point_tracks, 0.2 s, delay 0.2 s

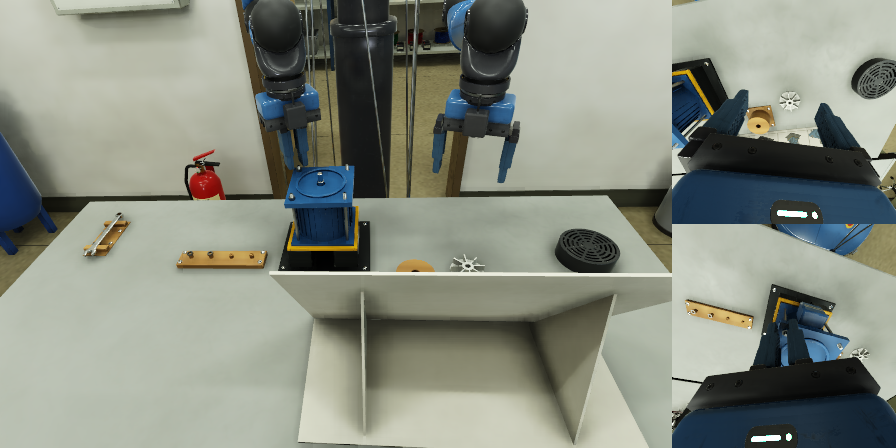R -73 -118 716, 6 78 63, 92 -29 27, 15. L 223 -94 661, 6 78 63, 92 20 -33, 94. Camera 525, -6 -78 -63
0: (285.5, 92.9, 0.640)
1: (285.6, 160.3, 0.711)
2: (304.0, 155.5, 0.720)
10: (480.4, 97.0, 0.586)
11: (504.5, 172.1, 0.642)
12: (434.0, 162.0, 0.680)

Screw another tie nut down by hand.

0: (284.2, 93.4, 0.639)
1: (286.4, 162.4, 0.705)
2: (300.9, 154.6, 0.724)
10: (480.5, 97.1, 0.586)
11: (504.5, 172.3, 0.642)
12: (434.0, 162.1, 0.680)
